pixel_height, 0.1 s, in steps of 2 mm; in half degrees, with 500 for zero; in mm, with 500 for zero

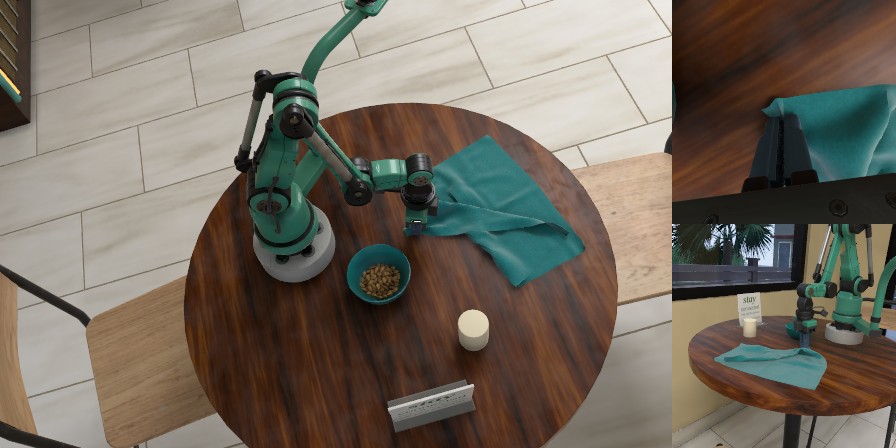R -50 1107 638, -10 99 0, 12 2 99, 2. Camera 1866, -15 85 51, 98 17 0

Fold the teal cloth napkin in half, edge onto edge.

R415225381500500500503
